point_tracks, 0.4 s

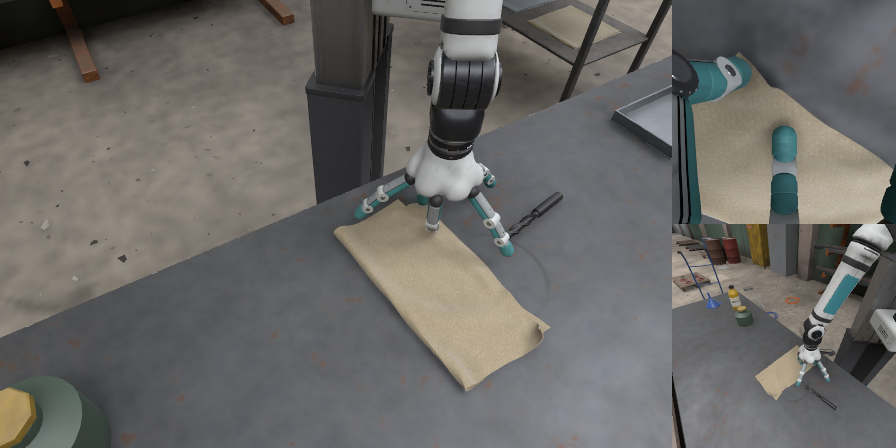R 155 -8 745, 3 65 76, 27 73 -63, 100, tips 0 -47 147, 111 -36 130, 69 95 130, -6 8 147, -111 -36 130. Camera 587, -3 -64 -76
0: (445.4, 161.2, 0.654)
1: (419.2, 191.9, 0.783)
2: (450.2, 247.3, 0.708)
3: (0.000, -0.047, 0.147)
4: (0.111, -0.036, 0.130)
5: (0.069, 0.095, 0.130)
6: (-0.006, 0.008, 0.147)
7: (-0.111, -0.036, 0.130)

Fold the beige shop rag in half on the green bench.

0: (444.6, 163.5, 0.657)
1: (418.8, 193.7, 0.786)
2: (449.5, 248.9, 0.711)
4: (0.111, -0.037, 0.130)
7: (-0.111, -0.037, 0.130)
